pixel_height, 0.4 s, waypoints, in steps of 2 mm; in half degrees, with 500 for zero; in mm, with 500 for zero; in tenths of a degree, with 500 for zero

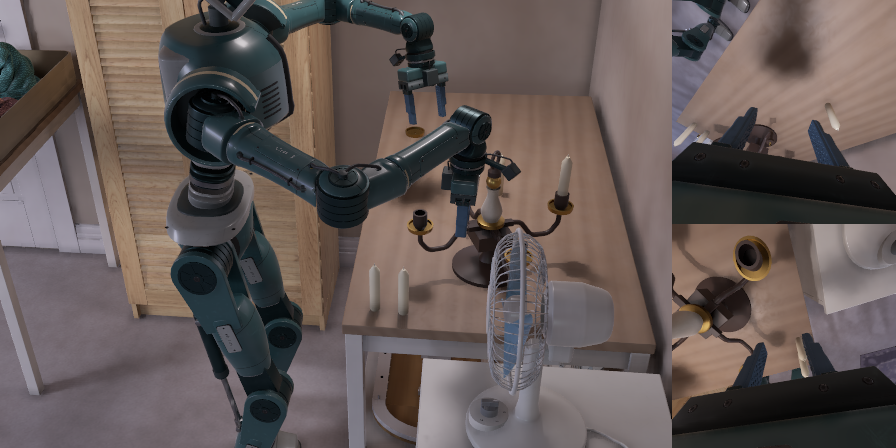R 215 904 1390, -2 100 -1, -22 -2 -98, 50. L 189 897 1855, 12 97 -23, 88 0 47, 72. Base. Camera 1940, -2 54 84, 100 3 0

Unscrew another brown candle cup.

R475221518500550497500 B500500500
